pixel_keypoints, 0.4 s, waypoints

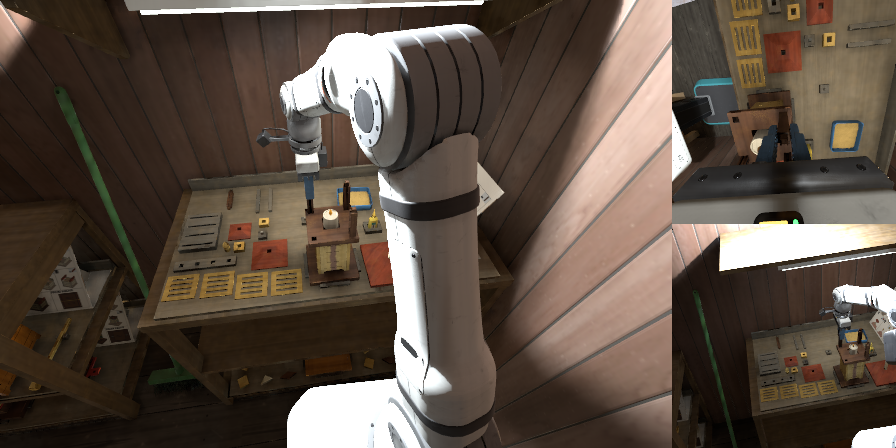R -65 -82 720, 0 69 72, -13 -71 69, 17. Head -6 46. Camera 722, 0 -69 -72

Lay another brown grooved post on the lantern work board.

R469385498473455503472443496 E500497
